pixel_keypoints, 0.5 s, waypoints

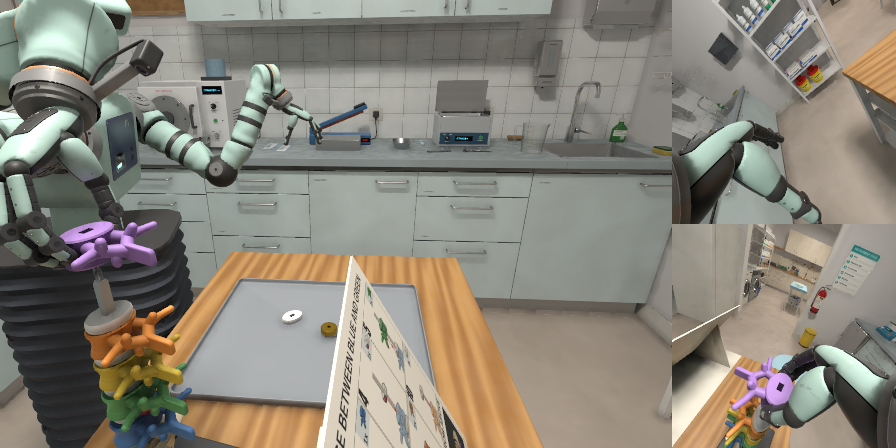R -204 13 314, 39 89 24, -29 36 -89, 38, tips 13 13 104, 18 63 105, 4 63 105. L -99 -247 1147, 1 93 37, -98 8 -17, 81, tips 13 10 103, 18 -89 104, 3 -90 105. Base. Camera 1305, -1 -93 -37

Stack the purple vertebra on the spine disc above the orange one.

R168324508275516487231547532t500511499i500494499m500496500 L464313500 B500500500
